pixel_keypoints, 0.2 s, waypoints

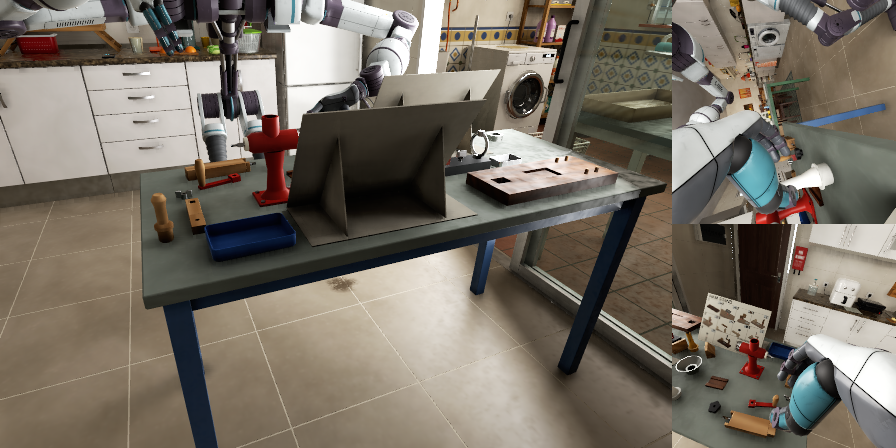R -415 -451 1049, 30 77 56, 38 44 -81, 46, tips 22 25 153, 34 91 155, 9 91 155. L -29 -313 1337, -20 80 -56, 98 12 -18, 50, tips 21 -23 153, 34 -93 155, 9 -93 154. Base. Camera 1230, 1 -88 -47

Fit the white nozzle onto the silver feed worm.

R309156500335230503337234497t500500500i500500500m500500500 L498317500502354499478352501t500499500i500499500m500500500 B500500500
